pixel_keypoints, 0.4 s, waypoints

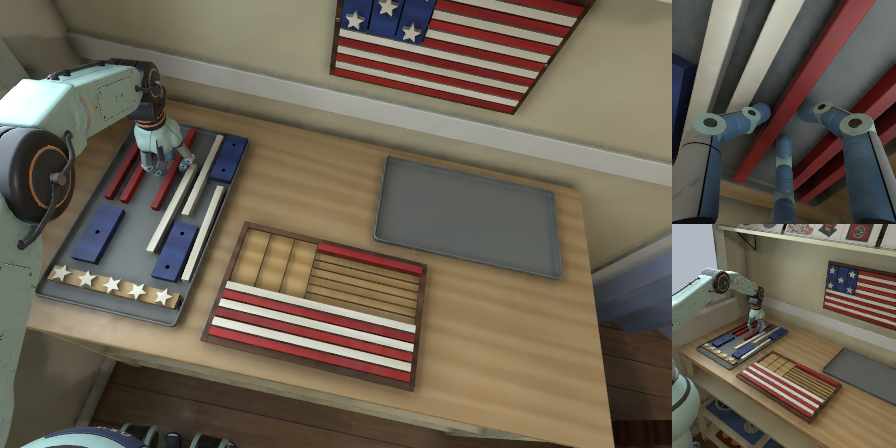R -390 -143 917, -10 46 88, -97 -23 0, 32, tips 0 -24 147, 21 12 147, -21 12 147. Base. Camera 1647, 10 -46 -88

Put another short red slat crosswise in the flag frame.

R321359502345413501326406501t500506500i496498500m505497500 B500500500
